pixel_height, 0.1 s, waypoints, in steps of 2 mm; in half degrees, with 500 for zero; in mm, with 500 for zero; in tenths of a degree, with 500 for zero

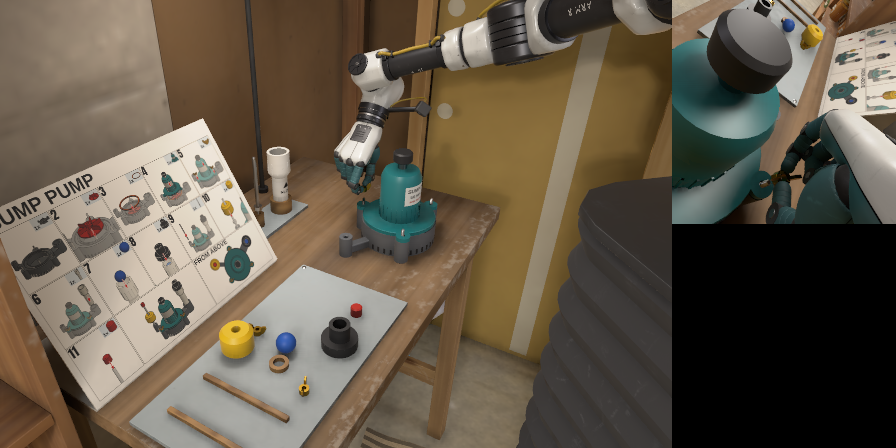R 54 523 981, 0 100 0, -52 0 -86, 3, tips 17 34 106, 19 58 108, 6 45 63, -10 42 56, -22 41 51. Base. Camera 1410, 0 52 85, 100 0 0

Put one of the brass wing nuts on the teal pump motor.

R361190444500501500497t500503498i501495497m500499501r500500500l500500500 B501500500
